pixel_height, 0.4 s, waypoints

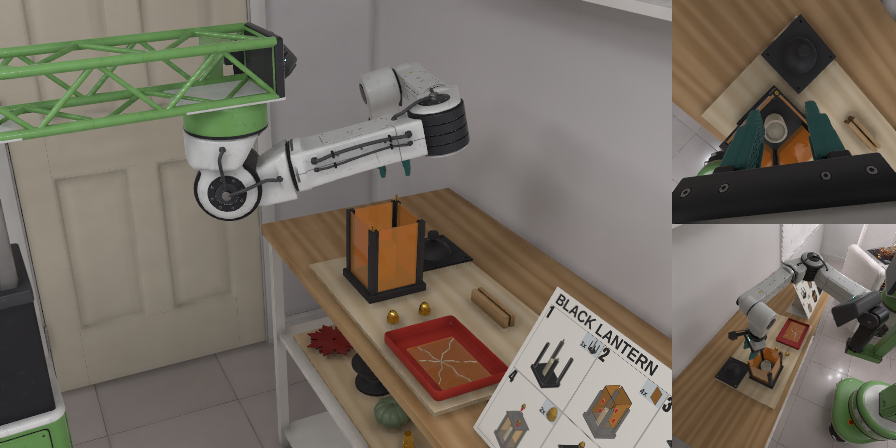R 132 665 1648, 20 94 28, 97 -15 -19, 46. Base. Camera 949, 0 44 90, 100 1 0

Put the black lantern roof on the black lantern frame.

R416182225515564514500 B500500500
